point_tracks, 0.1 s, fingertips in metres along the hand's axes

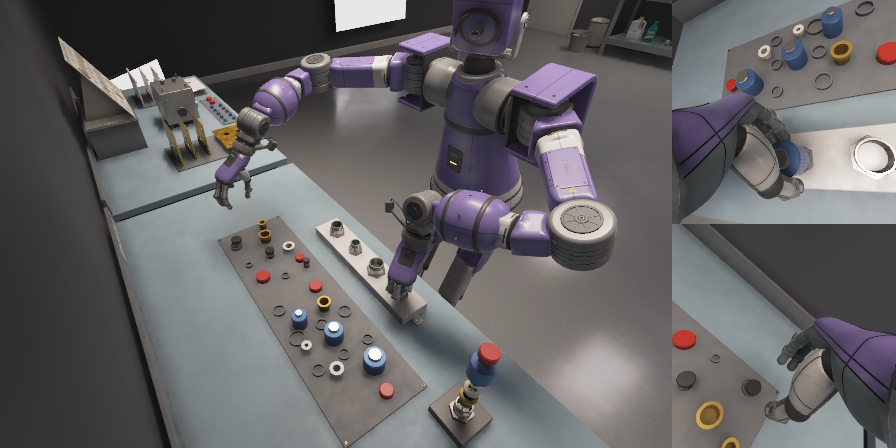R -286 -72 1058, 2 76 65, -73 46 -51, 50, tips 15 14 124, 24 80 126, 7 80 125, -10 40 66. L 165 143 917, 19 52 84, 46 -80 39, 51, tips 15 -13 124, 23 -79 125, 6 -80 125, -10 -40 66. Base. Camera 789, -2 -76 -65
0: (227.8, 162.4, 0.980)
1: (247.0, 193.1, 1.076)
2: (226.2, 203.4, 1.040)
3 thumb: (0.015, 0.014, 0.124)
4 index: (0.024, 0.080, 0.126)
5 middle: (0.007, 0.080, 0.125)
6 ring: (-0.010, 0.040, 0.066)
10: (398.4, 259.1, 0.817)
11: (405.7, 267.8, 0.931)
12: (394.7, 292.0, 0.904)
13 thumb: (0.015, -0.013, 0.124)
14 index: (0.023, -0.079, 0.125)
15 middle: (0.006, -0.080, 0.125)
16 ring: (-0.010, -0.040, 0.066)
base: (0.000, 0.000, 0.000)

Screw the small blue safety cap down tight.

0: (227.8, 162.3, 0.980)
1: (246.9, 193.0, 1.076)
2: (226.1, 203.3, 1.040)
3 thumb: (0.015, 0.015, 0.124)
6 ring: (-0.010, 0.040, 0.065)
10: (407.1, 260.5, 0.813)
11: (399.8, 266.8, 0.935)
12: (401.2, 293.6, 0.899)
13 thumb: (0.015, -0.014, 0.124)
15 middle: (0.006, -0.079, 0.125)
